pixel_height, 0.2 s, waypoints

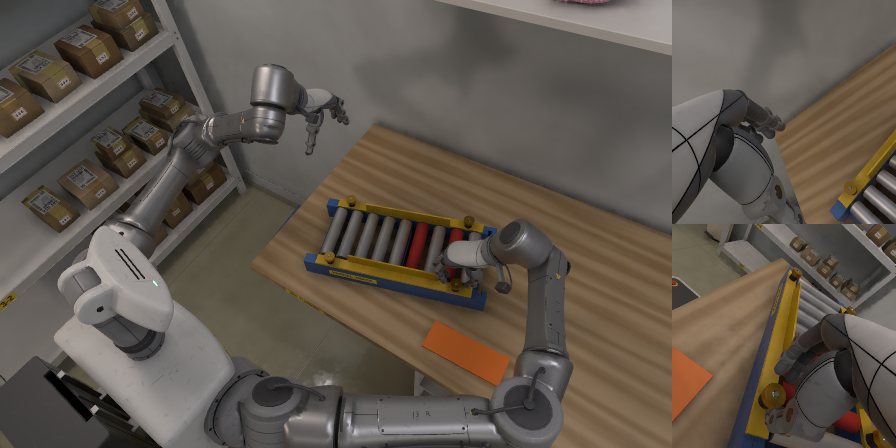R 164 997 535, 0 100 0, -88 0 47, 38, tips 14 24 134, 25 79 135, 7 78 135, -11 44 71. L -113 755 808, 0 100 0, -60 0 -80, 104, tips 9 10 133, 25 -112 135, 7 -113 135, -11 -113 131. Base. Camera 1103, -10 80 59, 99 12 0

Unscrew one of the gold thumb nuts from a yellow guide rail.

R456281097500500500505t499497500i500501501m500502500r500500501 L327134348
